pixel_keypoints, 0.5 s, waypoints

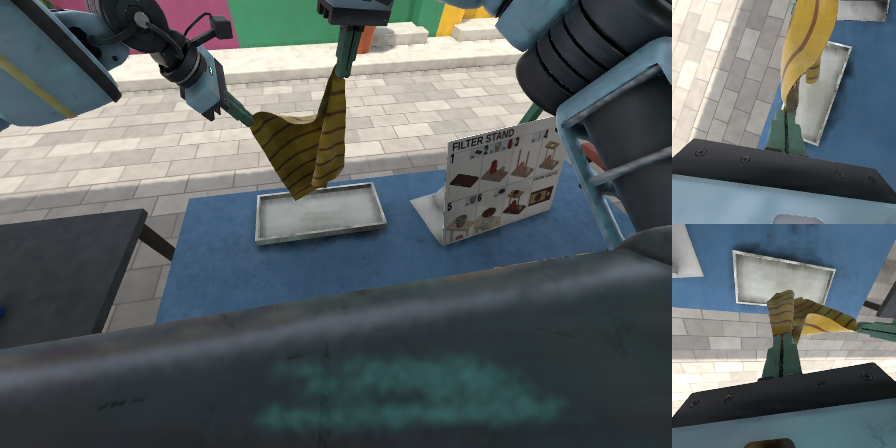R 14 -294 425, -19 52 83, -85 33 -40, 2. L -191 -226 480, 39 21 90, 28 90 -33, 2. Base. Camera 597, 0 -56 -83

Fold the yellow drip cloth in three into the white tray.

R525154546517274547512278553 L356245465404331484404323479 B500500500
